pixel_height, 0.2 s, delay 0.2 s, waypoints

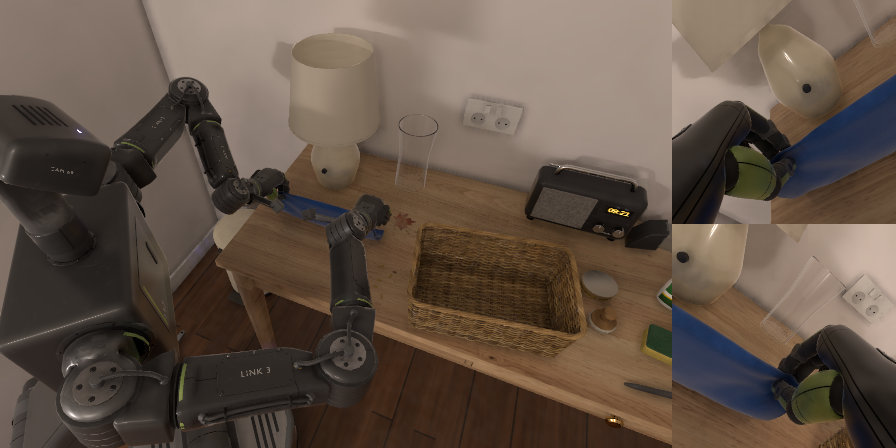R 63 754 703, 16 93 33, 40 -37 84, 0, tips 19 49 120, 20 63 127, 3 55 124, -13 51 121, -27 53 109. L -167 755 803, 15 93 33, -38 36 -85, 0, tips 18 -48 120, 20 -63 126, 4 -57 124, -12 -53 121, -27 -55 109. Camera 863, -2 73 68, 100 3 0

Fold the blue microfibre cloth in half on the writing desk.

R360243076470499514500t502525484i499473488m502491496r500501500l500500500 L274216075471496513500t502473483i500525489m501508496r500499500l499499500
